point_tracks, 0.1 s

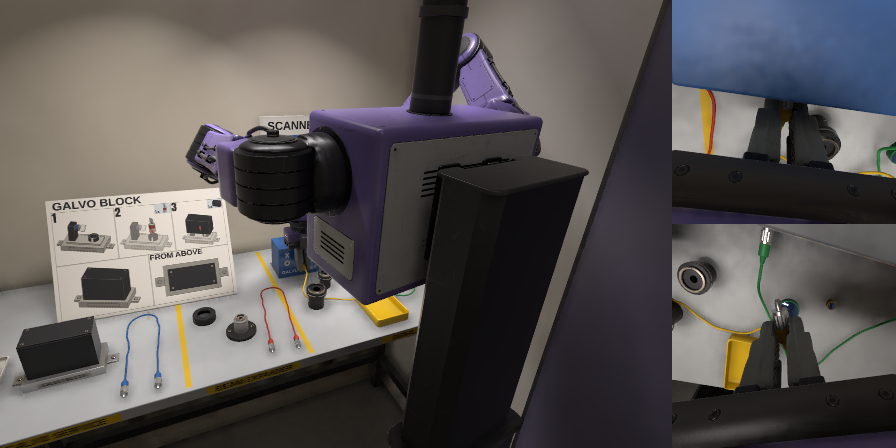R 84 22 1122, -5 91 42, 65 -29 70, 12. L -96 121 1126, 0 91 42, 91 -17 38, 13. Base. Camera 627, 5 -91 -41
0: (367.4, 191.7, 1.071)
1: (360.5, 232.1, 1.110)
2: (367.2, 228.7, 1.133)
10: (300.8, 227.1, 1.076)
11: (307.6, 263.0, 1.132)
12: (297.1, 265.4, 1.120)
base: (0.000, 0.000, 0.000)

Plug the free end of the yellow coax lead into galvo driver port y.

0: (367.4, 191.7, 1.071)
1: (361.8, 231.5, 1.114)
2: (366.0, 229.4, 1.128)
10: (299.2, 225.5, 1.086)
11: (304.1, 261.5, 1.140)
12: (297.6, 263.0, 1.132)
